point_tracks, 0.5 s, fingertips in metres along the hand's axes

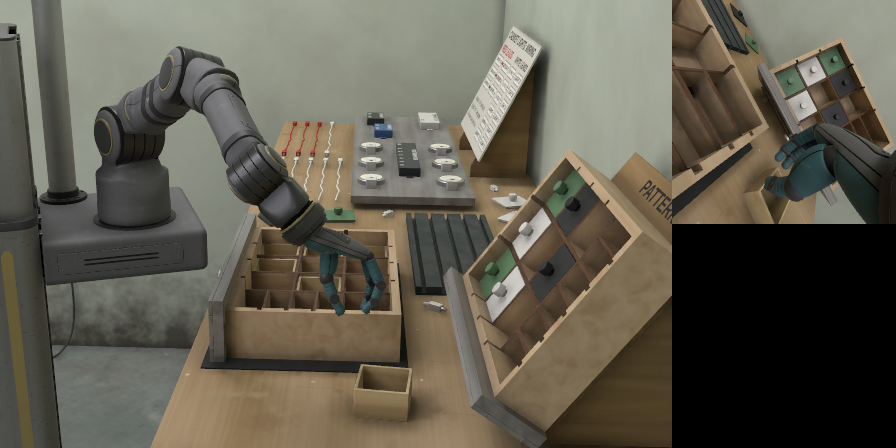R 22 108 1194, 10 99 13, 99 -12 10, 21, tips 13 22 105, 18 56 105, 3 56 105. Base. Camera 593, 1 -95 -32
0: (342.4, 215.3, 1.179)
1: (336.5, 306.2, 1.192)
2: (366.8, 302.3, 1.196)
3 thumb: (0.013, 0.022, 0.105)
4 index: (0.018, 0.056, 0.105)
5 middle: (0.003, 0.056, 0.105)
base: (0.000, 0.000, 0.000)

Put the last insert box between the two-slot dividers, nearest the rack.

0: (355.2, 253.6, 1.132)
1: (344.1, 347.5, 1.144)
2: (375.6, 347.0, 1.137)
3 thumb: (0.013, 0.023, 0.105)
5 middle: (0.003, 0.055, 0.105)
